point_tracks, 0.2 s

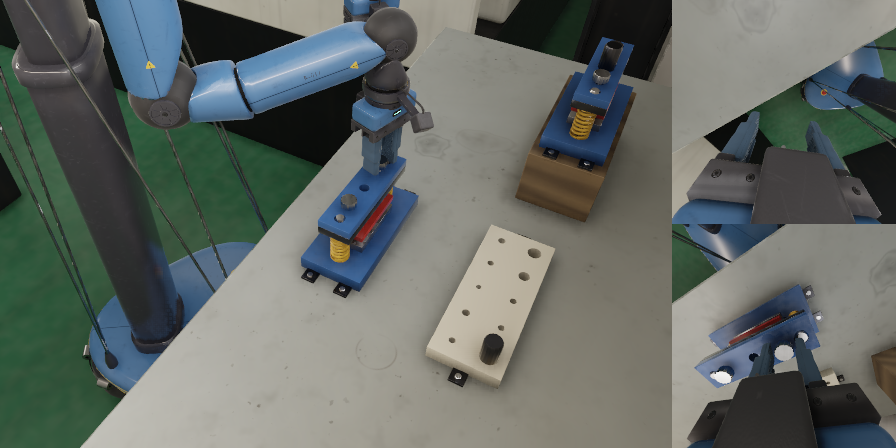R 73 -106 999, -1 68 73, 72 -50 48, 33. L 66 -342 1203, -1 68 73, -94 25 -24, 68. Base. Camera 789, 0 -69 -73
0: (384.2, 97.6, 0.912)
1: (368.2, 165.7, 0.987)
2: (390.3, 151.2, 1.012)
10: (371.3, -8.0, 1.116)
11: (347.5, 54.2, 1.193)
12: (388.6, 46.3, 1.214)
base: (0.000, 0.000, 0.000)

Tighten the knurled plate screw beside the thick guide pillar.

0: (384.4, 97.7, 0.912)
1: (374.7, 164.2, 0.990)
2: (384.1, 153.0, 1.009)
10: (371.4, -7.9, 1.116)
11: (347.5, 54.2, 1.193)
12: (388.6, 46.3, 1.214)
